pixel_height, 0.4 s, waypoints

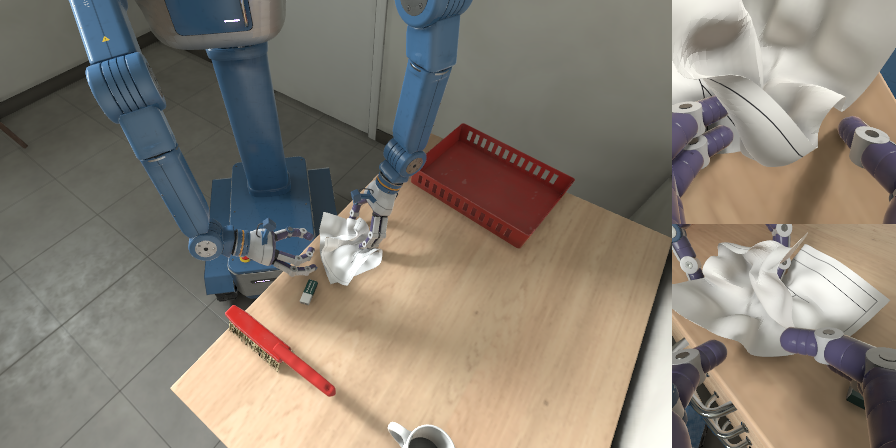R -76 755 494, 91 41 12, 19 -13 -97, 54, tips 0 -49 146, 12 6 138, -12 38 146. L 47 779 570, -39 90 -20, -35 5 93, 74, tips 0 47 146, 12 -44 147, -12 -44 147. Camera 799, -1 80 61, 100 2 0

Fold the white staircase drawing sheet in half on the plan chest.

R309251043500500500520t500499499i500532509m500500500 L361235015502500501542t500517500i500482500m500470497
